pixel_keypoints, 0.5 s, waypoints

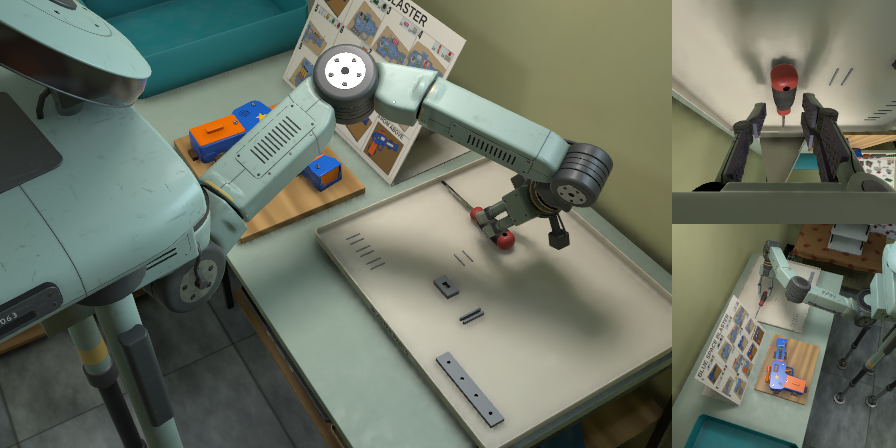R 281 -12 1335, -26 23 94, -87 36 -33, 46. Base. Camera 1004, -3 -71 -71

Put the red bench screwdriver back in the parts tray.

R697368454690419453652445449 B500500500
